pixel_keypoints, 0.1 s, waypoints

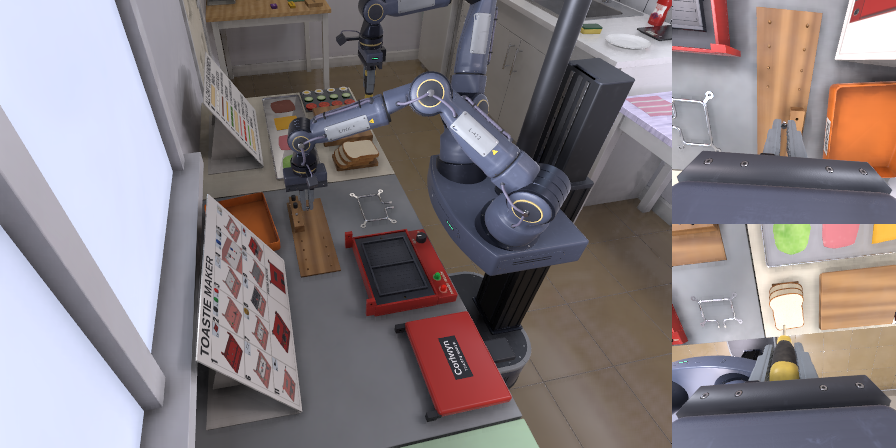R 101 -429 1298, 1 73 69, -20 -67 71, 29. L -80 -53 1170, 1 73 69, -98 15 -14, 8. Base. Camera 1691, -1 -73 -69

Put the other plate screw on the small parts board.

R533234500532295508530291492 L458422516458473515465472514 B500500500
